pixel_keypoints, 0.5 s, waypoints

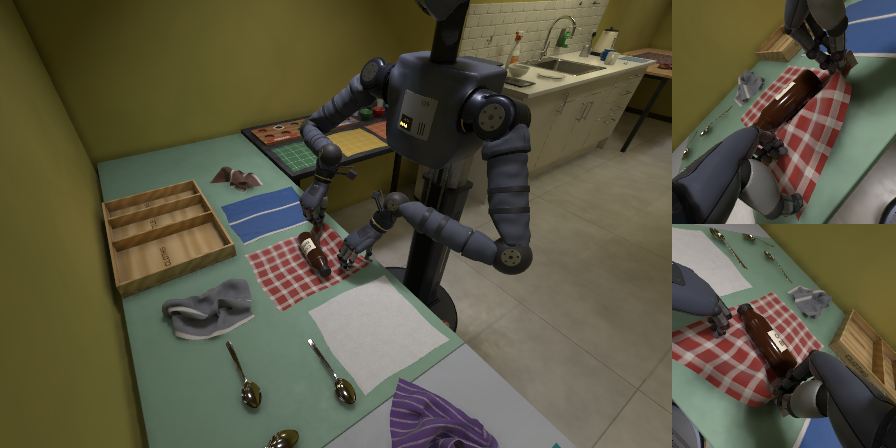R -55 -9 1097, 10 74 67, -66 55 -51, 0, tips 14 41 125, 22 50 125, 6 51 126, -13 47 122, -27 49 110. L 62 109 1026, -2 79 61, 95 -17 25, 58, tips 15 -10 124, 21 -83 125, 4 -84 125, -13 -84 122, -28 -86 109. Base. Camera 732, 2 -79 -61

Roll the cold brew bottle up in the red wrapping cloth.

R477452500t507542476i497476487m499486492r500500500l500500500 L521507502528548501508554503t500500500i500499500m500500500r500500500l500500500 B500500500
